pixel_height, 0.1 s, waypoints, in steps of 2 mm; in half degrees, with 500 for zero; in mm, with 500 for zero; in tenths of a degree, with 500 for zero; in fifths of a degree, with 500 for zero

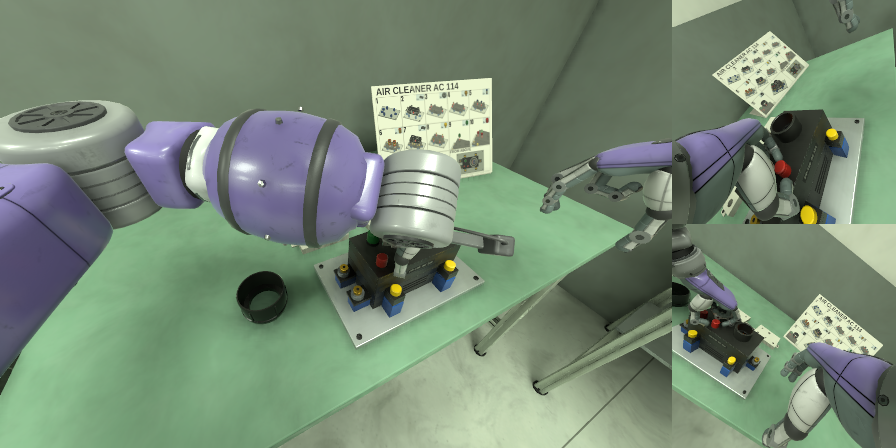R 349 216 252, 0 100 0, -44 0 90, 75, tips 15 2 124, 24 92 125, 6 91 125, -10 40 66. L 109 313 270, 1 100 3, -25 3 -97, 15, tips 18 -25 106, 17 -68 108, 6 -43 74, -10 -40 66. Base. Head 0 41. Camera 1268, 0 66 75, 100 0 0

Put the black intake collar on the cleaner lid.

R584219527500500500502t500497500i500503500m500503500r500500500 L399255480500500500500t500500500i500500500m500500500r500500500 B500500500 E501496
